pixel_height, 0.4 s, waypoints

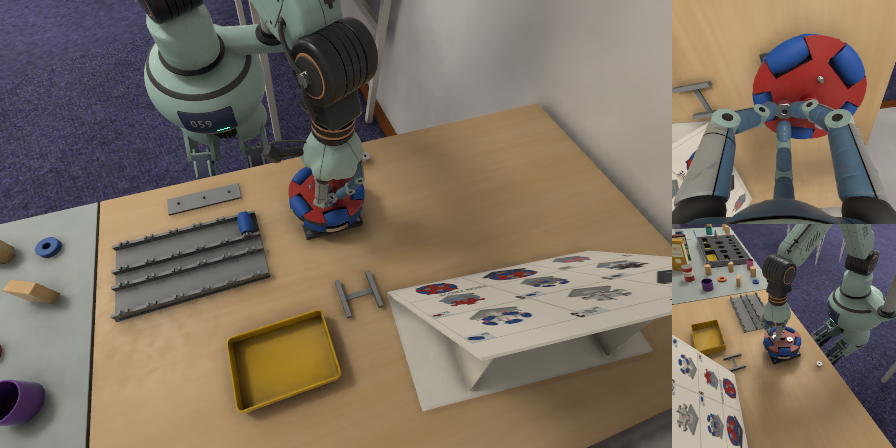R 4 470 339, 0 100 1, 37 -1 93, 16, tips 0 -17 146, 14 7 146, -14 8 146. Base. Camera 572, 2 86 50, 100 -3 0

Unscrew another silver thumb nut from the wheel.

R331192102500611501496t500503499i496498499m504498498 B500500500
